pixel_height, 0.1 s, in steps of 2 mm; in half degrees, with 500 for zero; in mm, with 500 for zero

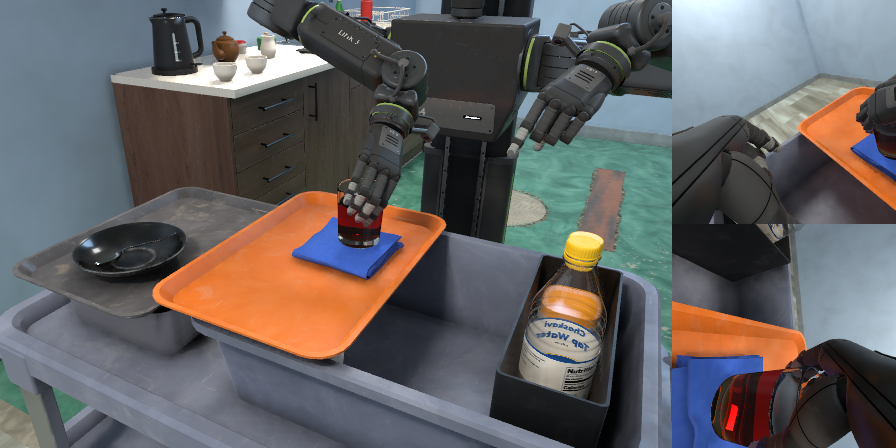R 37 312 706, -50 86 -5, 11 1 -99, 59, tips 14 4 105, 17 75 106, 4 76 105, -10 73 102, -23 76 91. L 245 207 655, -38 92 8, 61 18 77, 60, tips 13 10 103, 13 -87 104, 5 -37 62, -8 -34 56, -18 -32 50. Camera 1291, 0 43 90, 100 0 0

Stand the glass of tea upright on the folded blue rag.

R361209487500500500485t500526497i499483499m500493499r500496500l501500500 L526146542500500500500t500499501i500498500m500500499r499499499l500500500
